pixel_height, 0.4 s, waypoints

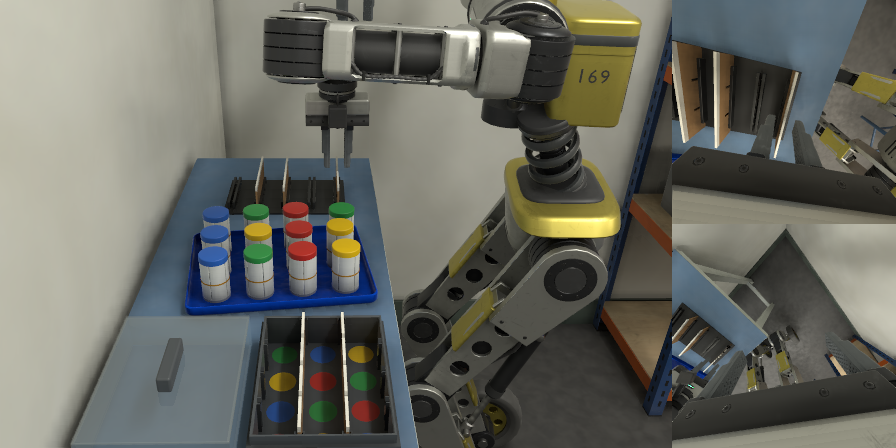R 44 266 1365, 0 100 0, 47 0 88, 110. L 6 458 1068, 1 100 -1, 100 -1 2, 26. Base. Camera 533, 0 48 87, 100 -1 0

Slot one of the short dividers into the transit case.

R355019267 L336179036501500500500 B500500500
